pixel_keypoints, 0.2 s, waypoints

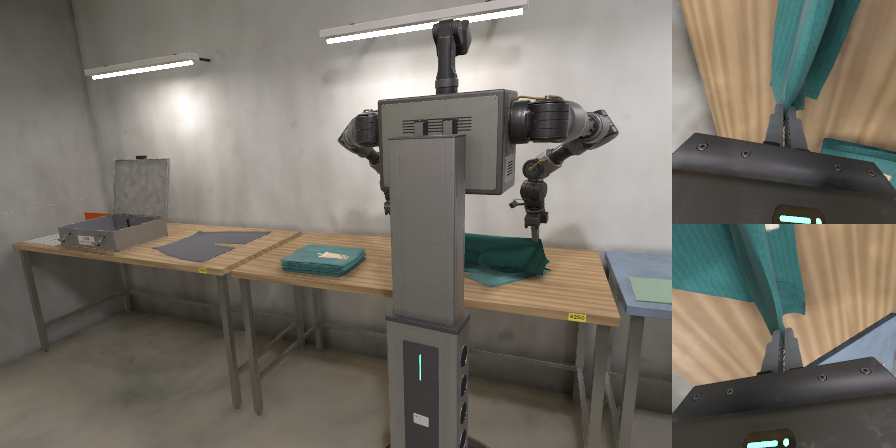R 779 53 1671, 25 86 45, 56 -51 65, 4. L 296 -4 2042, 24 86 45, -56 51 -65, 5. Base. Camera 646, -6 -97 -23

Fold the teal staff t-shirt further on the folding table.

R696488491695532489698524493 L552472492556506495558504490 B500500500
